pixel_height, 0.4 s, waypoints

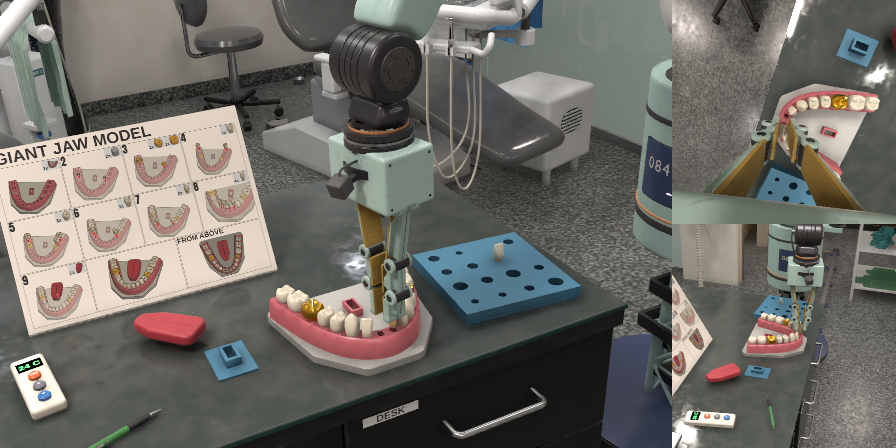R 35 591 936, 1 100 1, -58 0 81, 16. Base. Camera 689, -3 45 89, 100 6 0

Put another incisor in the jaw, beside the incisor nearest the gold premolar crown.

R387301096499500501484 B500500500
